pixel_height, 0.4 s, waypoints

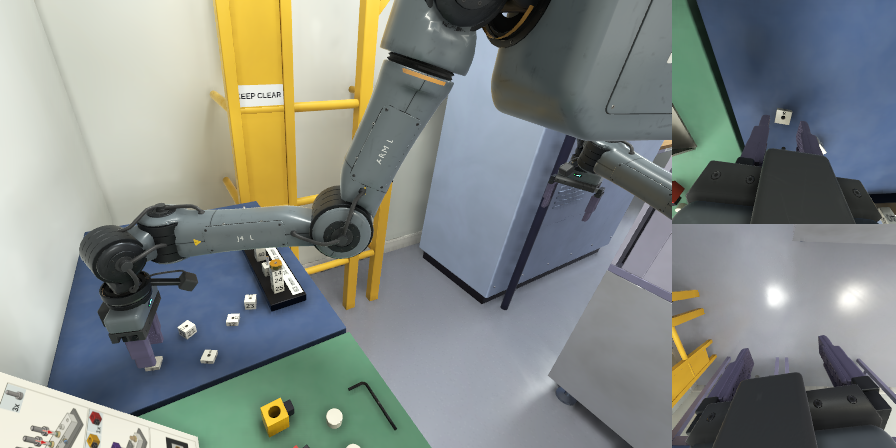R 665 403 822, 0 100 0, 64 0 -77, 94. L -318 496 395, 0 100 0, -20 0 98, 40. Base. Camera 538, 2 50 87, 100 -3 0

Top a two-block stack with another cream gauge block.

R565208136 L151359014500501500500 B500500500
